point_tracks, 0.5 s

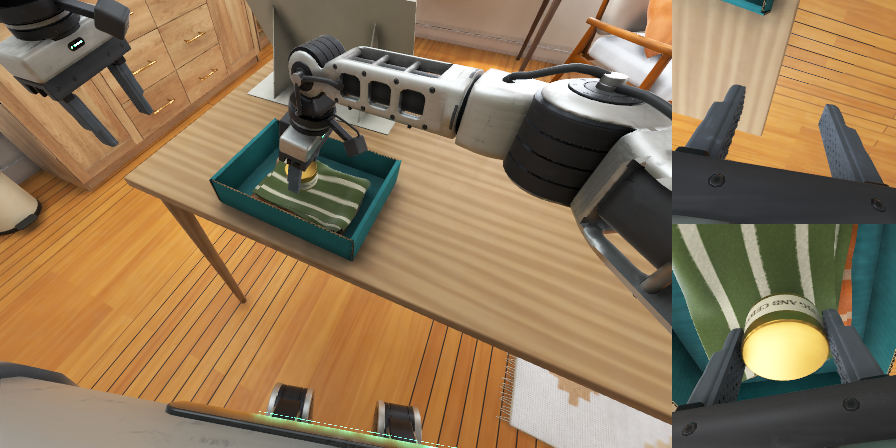R -63 -95 550, -19 51 84, -39 75 -54, 59. L -296 -145 410, 3 51 86, -39 80 -46, 60. Base. Head 9 54. Camera 461, 0 -58 -81
0: (309.4, 121.6, 0.449)
1: (310.8, 159.4, 0.571)
2: (291.9, 187.0, 0.528)
10: (48.7, 25.7, 0.307)
11: (101.8, 138.1, 0.391)
12: (143.2, 102.1, 0.428)
base: (0.000, 0.000, 0.000)
head: (0.152, 0.950)

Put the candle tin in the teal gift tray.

0: (309.6, 125.6, 0.455)
1: (310.6, 162.3, 0.577)
2: (292.6, 189.0, 0.536)
10: (48.5, 25.6, 0.307)
11: (101.7, 138.2, 0.391)
12: (143.1, 102.1, 0.428)
